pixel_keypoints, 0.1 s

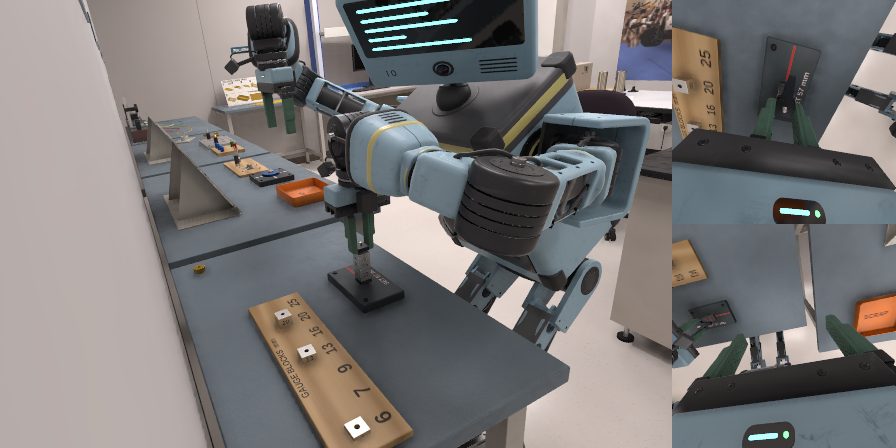R -124 -223 946, 10 92 39, -46 -30 83, 110. L 47 37 793, 9 92 39, 89 -25 39, 24. Base. Camera 439, -10 -92 -38

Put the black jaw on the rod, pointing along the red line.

R436267500 L519440507528527501520532513 B500500500
